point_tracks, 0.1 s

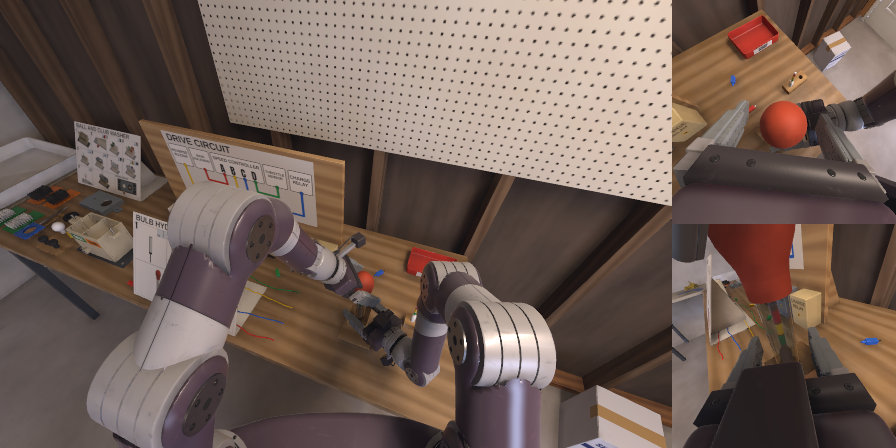R 61 233 814, -61 -44 65, 78 -43 45, 66. L 73 152 726, 61 40 68, 33 66 -68, 94. Base. Camera 882, 0 -72 -70
0: (387.8, 335.1, 0.736)
1: (344.9, 314.2, 0.795)
2: (367.8, 297.3, 0.833)
10: (334.8, 269.7, 0.643)
11: (373.5, 302.4, 0.687)
12: (355.4, 266.1, 0.764)
base: (0.000, 0.000, 0.000)

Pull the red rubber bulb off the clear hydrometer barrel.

0: (384.7, 332.2, 0.742)
1: (342.4, 311.7, 0.801)
2: (365.3, 295.1, 0.840)
10: (338.1, 271.7, 0.651)
11: (376.2, 303.6, 0.695)
12: (357.9, 267.5, 0.772)
